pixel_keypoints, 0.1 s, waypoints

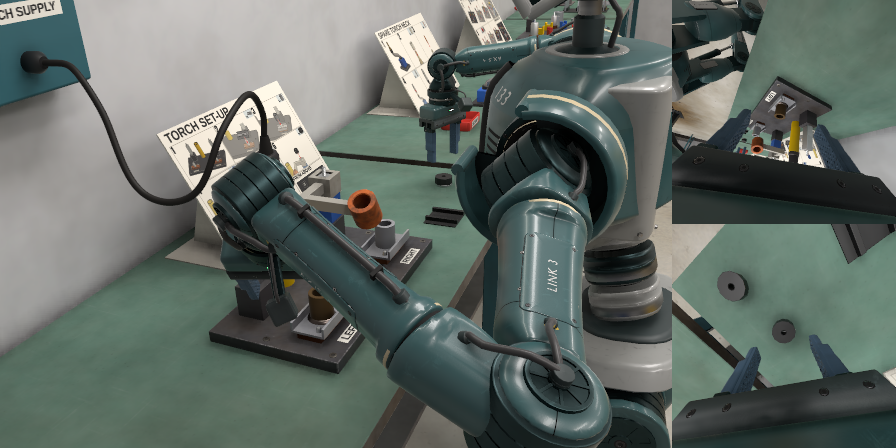R 252 -169 1542, 7 90 42, -76 33 -57, 69. L -49 76 776, 12 49 86, -99 2 13, 89. Base. Camera 1460, -7 -90 -42

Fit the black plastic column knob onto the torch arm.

R605324503616391501594405504 L437523500414594500503594500 B500500500
